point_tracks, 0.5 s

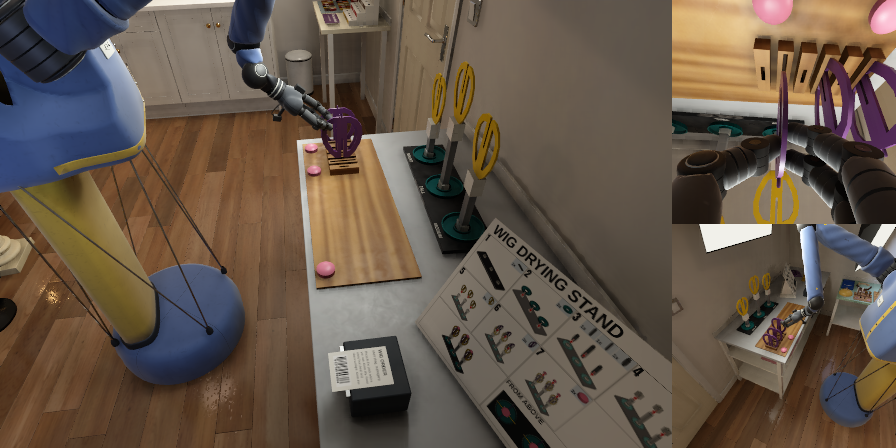R -31 -323 1205, 75 38 54, -15 -69 71, 0, tips 0 -12 175, 15 9 177, -15 9 177. Base. Camera 1556, -2 -74 -68
0: (295.3, 101.9, 1.140)
1: (325.8, 124.3, 1.197)
2: (325.0, 121.2, 1.212)
3: (0.000, -0.012, 0.175)
4: (0.015, 0.009, 0.177)
5: (-0.015, 0.009, 0.177)
base: (0.000, 0.000, 0.000)

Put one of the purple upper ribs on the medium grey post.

0: (296.6, 95.0, 1.118)
1: (327.6, 118.1, 1.176)
2: (326.7, 115.0, 1.190)
3: (0.000, 0.012, 0.162)
4: (0.015, -0.009, 0.168)
5: (-0.015, -0.011, 0.168)
